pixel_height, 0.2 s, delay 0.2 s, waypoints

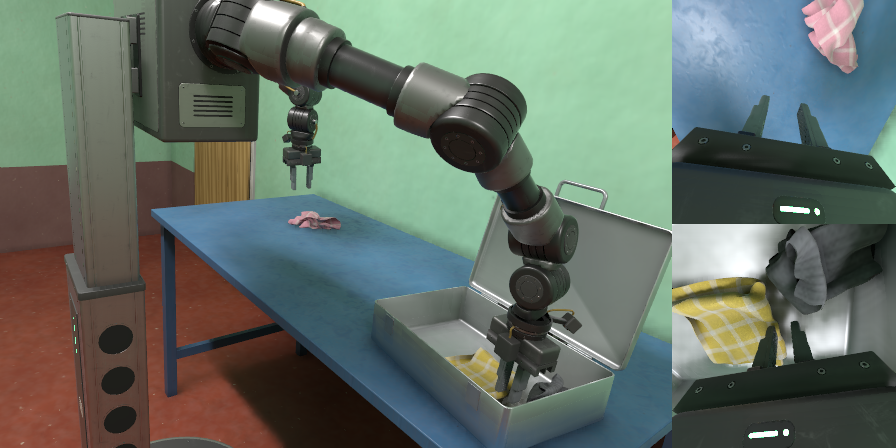R 337 506 758, -4 100 7, 45 8 -89, 20. L -83 358 1581, 3 99 12, 90 -7 42, 40. Base. Camera 541, 2 29 96, 100 -8 0

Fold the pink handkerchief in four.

R509386041499500499500 L300184182501500500500 B500500500
